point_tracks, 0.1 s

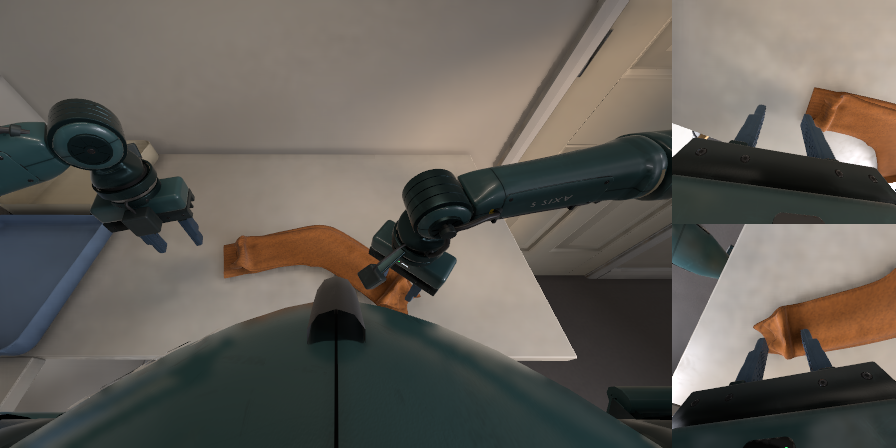R 107 106 447, -2 61 79, -78 -50 37, 47. L -277 30 447, 0 62 78, 97 -20 16, 50. Base. Head 0 52. Camera 1252, 0 -62 -78
0: (413.3, 246.2, 0.353)
1: (412.4, 294.6, 0.435)
2: (379.5, 272.2, 0.460)
10: (136.3, 191.1, 0.353)
11: (198.9, 236.0, 0.453)
12: (156.5, 244.5, 0.441)
base: (0.000, 0.000, 0.000)
head: (0.001, 0.900)

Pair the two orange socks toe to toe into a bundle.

0: (411.6, 251.3, 0.361)
1: (410.9, 297.4, 0.444)
2: (378.7, 275.1, 0.468)
10: (117.5, 191.8, 0.348)
11: (185.0, 237.1, 0.448)
12: (141.7, 245.6, 0.436)
head: (0.003, 0.898)
